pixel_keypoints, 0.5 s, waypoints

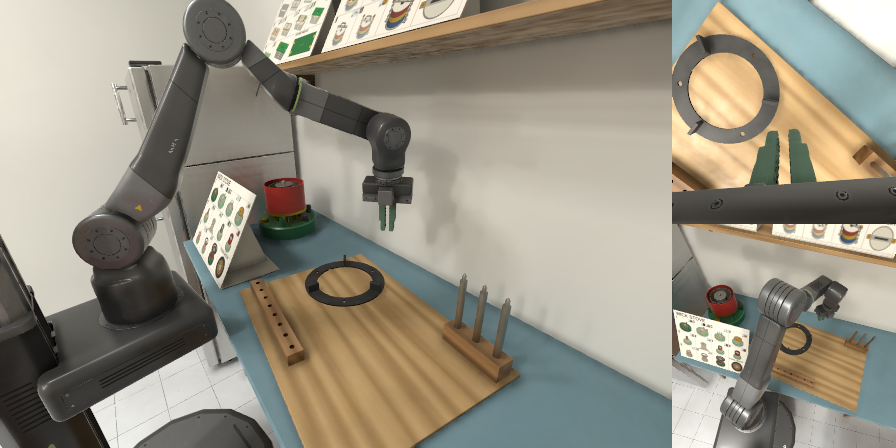R 127 3 758, 7 86 51, 96 8 -27, 9. Base. Camera 520, -4 -92 -39

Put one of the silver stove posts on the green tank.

R634472258615549286635552280 B500500500
